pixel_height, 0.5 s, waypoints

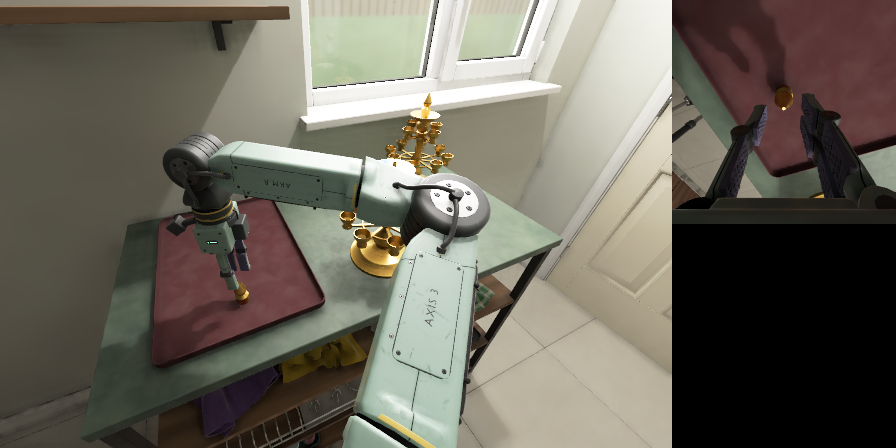R -206 429 387, 0 100 0, -5 0 100, 38. Base. Camera 522, 0 62 79, 100 0 0

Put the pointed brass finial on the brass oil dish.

R240292025500500500500 B500500500
